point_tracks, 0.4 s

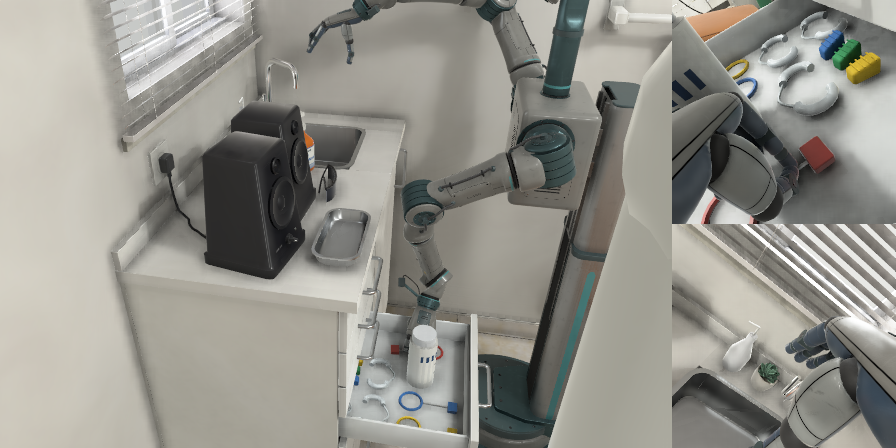R -18 -468 1571, -21 85 48, -97 -26 3, 93, tips 15 -10 122, 21 103 119, 4 105 123, -13 105 119, -28 102 98. L 197 353 1606, -24 80 56, 20 -52 83, 0, tips 16 -40 116, 18 -48 117, 7 -34 82, -9 -30 75, -17 -31 66. Camera 1161, 0 -85 -53
0: (337.8, 8.4, 1.513)
1: (348.3, 58.4, 1.570)
2: (308.7, 48.2, 1.573)
3: (0.015, -0.010, 0.122)
4: (0.021, 0.103, 0.119)
5: (0.004, 0.105, 0.123)
6: (-0.013, 0.105, 0.119)
7: (-0.028, 0.102, 0.098)
10: (418.6, 318.3, 1.539)
11: (405.3, 345.8, 1.614)
12: (404.6, 350.8, 1.598)
13: (0.016, -0.040, 0.116)
14: (0.018, -0.048, 0.117)
15: (0.007, -0.034, 0.082)
16: (-0.009, -0.030, 0.075)
17: (-0.017, -0.031, 0.066)

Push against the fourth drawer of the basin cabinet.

10: (418.6, 316.6, 1.540)
11: (405.6, 342.7, 1.620)
12: (404.4, 350.7, 1.594)
13: (0.015, -0.024, 0.122)
14: (0.015, -0.070, 0.123)
15: (0.007, -0.037, 0.086)
16: (-0.009, -0.031, 0.078)
17: (-0.018, -0.032, 0.071)
